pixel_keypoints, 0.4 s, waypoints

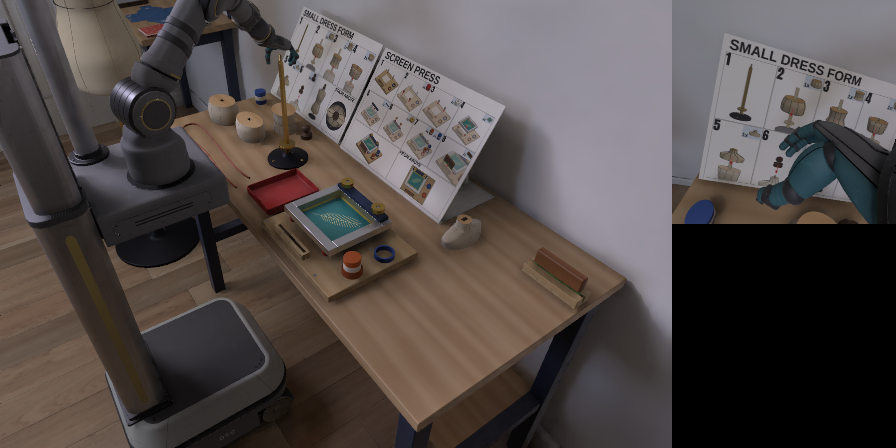R -173 -500 1522, -17 41 89, 97 -10 23, 53, tips 12 6 105, 18 72 105, 3 72 105. Base. Camera 762, 0 -77 -64

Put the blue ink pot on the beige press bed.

R424256569410288569435283569t500500500m500500500 B500500500
